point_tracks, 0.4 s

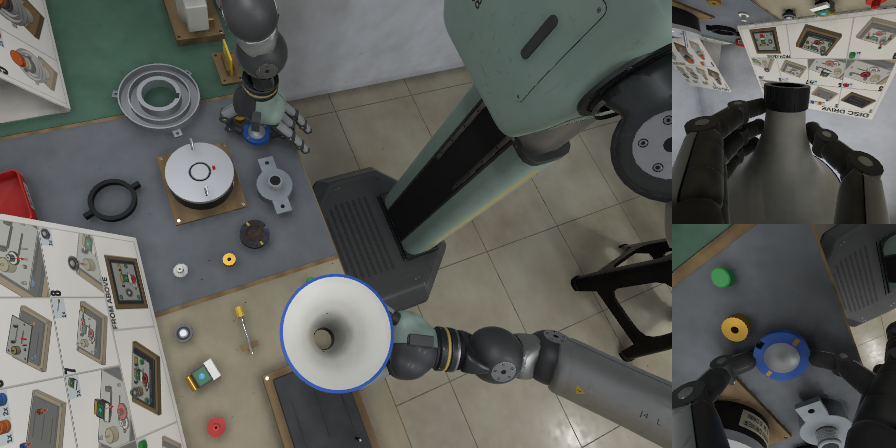R -157 -180 855, -20 33 92, 98 12 16, 49, tips 0 -36 134, 23 98 133, 0 31 132, -23 98 133. L -11 154 585, -99 -12 -4, -9 91 -39, 38, tips 0 29 145, 23 -25 146, 0 -26 146, -23 -33 146. Base. Camera 766, 20 -34 -92
0: (258.6, 96.5, 0.745)
1: (239.2, 130.1, 0.850)
2: (274.0, 135.6, 0.861)
3: (0.000, -0.036, 0.134)
4: (0.023, 0.098, 0.133)
5: (0.000, 0.031, 0.132)
6: (-0.023, 0.098, 0.133)
10: (413.4, 344.8, 0.590)
11: (325.0, 357.2, 0.574)
12: (329.3, 314.3, 0.596)
13: (0.000, 0.029, 0.145)
14: (0.023, -0.025, 0.146)
15: (0.000, -0.026, 0.146)
16: (-0.023, -0.033, 0.146)
base: (0.000, 0.000, 0.000)

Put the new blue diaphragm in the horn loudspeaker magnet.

0: (258.7, 93.2, 0.736)
1: (243.1, 128.2, 0.842)
2: (270.3, 132.5, 0.851)
3: (0.000, -0.029, 0.130)
4: (0.023, 0.088, 0.139)
5: (0.000, 0.023, 0.128)
6: (-0.023, 0.090, 0.139)
10: (413.6, 344.8, 0.590)
11: (325.7, 351.5, 0.576)
12: (328.9, 319.4, 0.593)
13: (0.000, 0.020, 0.142)
14: (0.023, -0.021, 0.145)
15: (0.000, -0.018, 0.144)
16: (-0.023, -0.028, 0.146)
